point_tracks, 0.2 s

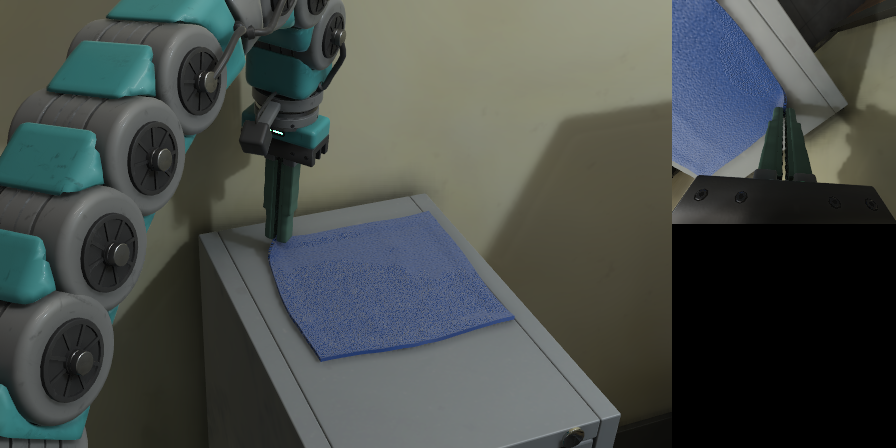R -61 4 1075, -8 82 56, -91 -30 30, 3. Camera 1241, 3 -84 -54
0: (284.3, 128.7, 1.007)
1: (287.4, 230.0, 1.072)
2: (268.6, 223.7, 1.078)

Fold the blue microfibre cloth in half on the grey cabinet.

0: (309.5, 124.1, 0.991)
1: (297.7, 223.2, 1.060)
2: (281.0, 215.8, 1.065)
